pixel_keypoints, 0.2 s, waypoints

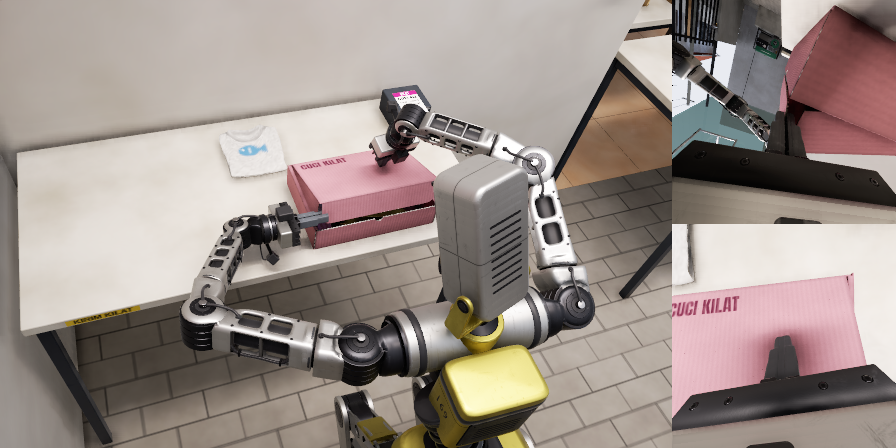R 120 -163 1537, -24 35 91, 89 -30 35, 0. L -32 -17 1419, 94 -20 29, -35 -63 70, 2. Base. Camera 1196, 9 -63 -77

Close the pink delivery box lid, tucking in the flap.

R560373501542408501548405501 L438504503485486500487491505 B500500500
